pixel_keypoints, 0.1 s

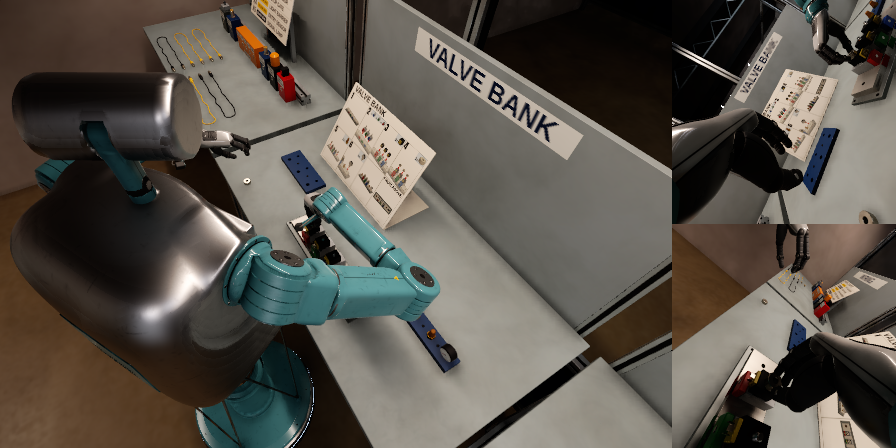R -64 -9 1105, -1 57 82, -34 -77 54, 11, tips 13 33 123, 23 63 126, 6 55 123. L -308 -226 1187, 41 24 88, -90 27 34, 35, tips 15 -22 124, 24 -71 125, 7 -72 126. Base. Camera 977, 0 -61 -79

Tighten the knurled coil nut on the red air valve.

R475456500477499502475491497t513535482i497478490m499490495 L377368500t500500500i500500500 B500500500
